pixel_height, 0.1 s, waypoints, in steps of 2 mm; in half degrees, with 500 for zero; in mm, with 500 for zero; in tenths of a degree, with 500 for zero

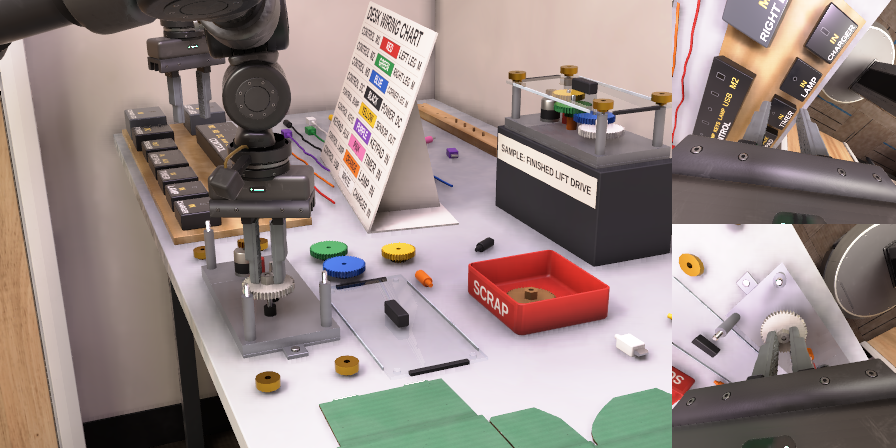R -92 402 939, 0 100 0, -99 0 11, 16. L -240 318 1390, 0 100 0, -81 0 -59, 35. Base. Camera 1272, -1 35 94, 100 3 0

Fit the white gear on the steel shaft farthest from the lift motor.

R266273433500500500494 L191112477 B500500499
